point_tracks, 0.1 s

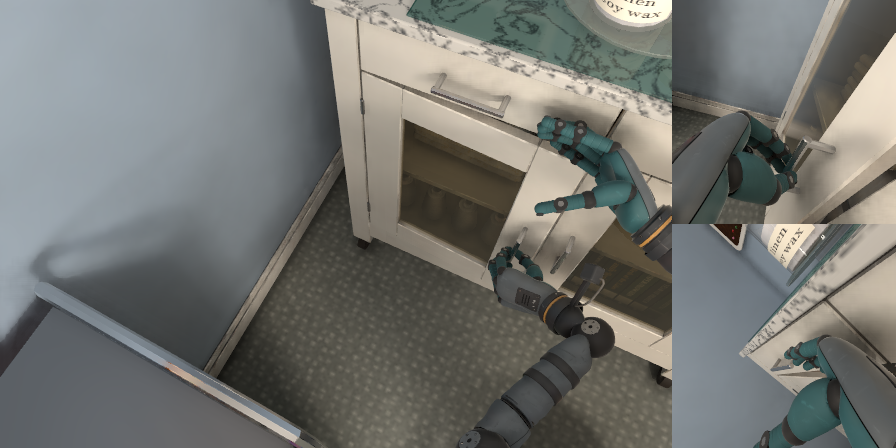R 267 -74 721, -98 -13 15, 17 -94 30, 96, tips 15 -12 123, 21 106 124, 4 106 125, -13 107 122, -28 104 102. L 331 57 1062, 17 -49 86, 98 11 -14, 4, tips 15 -38 124, 20 -57 125, 4 -57 126, -12 -51 122, -28 -53 109. Camera 1475, -8 -43 -90
0: (647.3, 175.9, 0.703)
1: (543.8, 207.3, 0.703)
2: (549.1, 124.0, 0.738)
3: (0.015, -0.012, 0.123)
4: (0.021, 0.106, 0.124)
5: (0.004, 0.106, 0.125)
6: (-0.013, 0.107, 0.122)
7: (-0.028, 0.104, 0.102)
10: (519.5, 291.8, 0.959)
11: (519.3, 254.5, 1.060)
12: (506.3, 253.1, 1.064)
13: (0.015, -0.038, 0.124)
14: (0.020, -0.057, 0.125)
15: (0.004, -0.057, 0.126)
16: (-0.012, -0.051, 0.122)
17: (-0.028, -0.053, 0.109)

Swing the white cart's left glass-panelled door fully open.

0: (647.1, 176.1, 0.703)
1: (543.5, 207.5, 0.703)
2: (548.9, 124.1, 0.738)
10: (507.1, 306.4, 0.950)
11: (508.0, 267.5, 1.051)
12: (496.8, 266.1, 1.054)
13: (0.017, -0.055, 0.118)
14: (0.020, -0.048, 0.121)
15: (0.005, -0.050, 0.123)
